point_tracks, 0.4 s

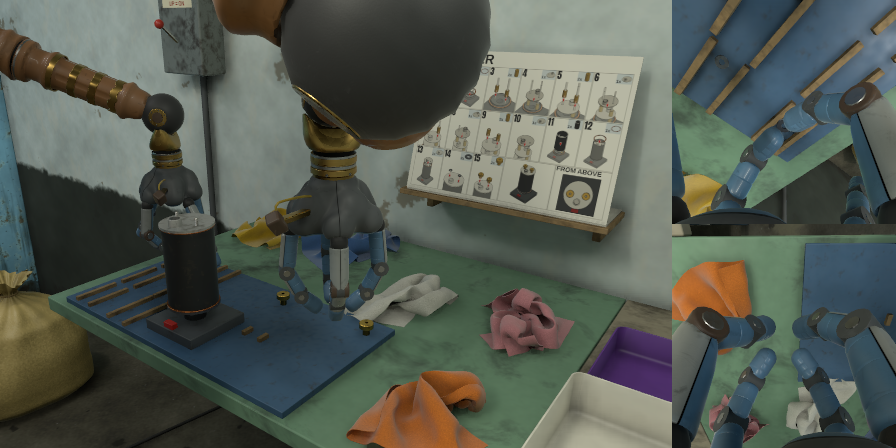R -3 106 812, 0 94 33, -12 -33 94, 30, tips 0 -25 179, 24 0 178, 0 25 178, -25 0 178. L -340 50 1247, 0 94 34, -64 26 -73, 9, tips 0 14 163, 129 0 171, 0 -15 163, -130 0 171. Base. Camera 540, 0 -94 -33
0: (332.7, 217.4, 0.772)
1: (334.9, 307.4, 0.789)
2: (330.8, 291.0, 0.836)
3: (0.000, -0.025, 0.179)
4: (0.024, 0.000, 0.178)
5: (0.000, 0.025, 0.178)
6: (-0.025, 0.000, 0.178)
10: (170.0, 192.4, 1.206)
11: (169.8, 248.3, 1.236)
12: (181.1, 244.4, 1.257)
13: (0.000, 0.014, 0.163)
14: (0.129, 0.000, 0.171)
15: (0.000, -0.015, 0.163)
16: (-0.130, 0.000, 0.171)
base: (0.000, 0.000, 0.000)

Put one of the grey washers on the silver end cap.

0: (332.5, 217.2, 0.772)
1: (334.7, 307.3, 0.789)
2: (330.6, 291.0, 0.836)
3: (0.000, -0.024, 0.179)
4: (0.025, 0.000, 0.178)
6: (-0.024, 0.000, 0.178)
10: (167.0, 148.2, 1.158)
11: (168.2, 206.9, 1.191)
12: (176.7, 204.8, 1.205)
13: (0.000, 0.008, 0.159)
14: (0.126, 0.000, 0.172)
15: (0.000, -0.007, 0.156)
16: (-0.129, 0.000, 0.171)
